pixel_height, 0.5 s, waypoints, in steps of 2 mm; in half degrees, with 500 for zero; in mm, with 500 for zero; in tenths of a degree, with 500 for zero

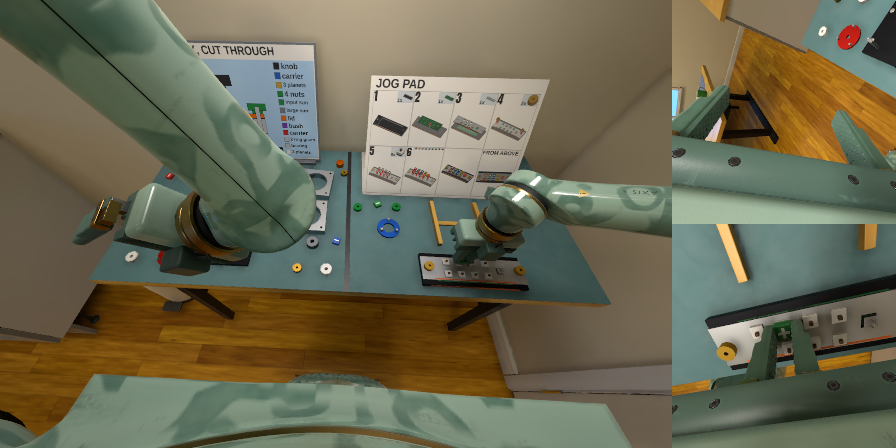R 291 498 245, -1 100 1, 100 1 -6, 17. L -232 265 145, -85 53 7, 53 83 18, 110. Base. Camera 1312, 0 83 56, 100 0 0

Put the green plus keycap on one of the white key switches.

R464254411499500500484 L150246523 B500500500
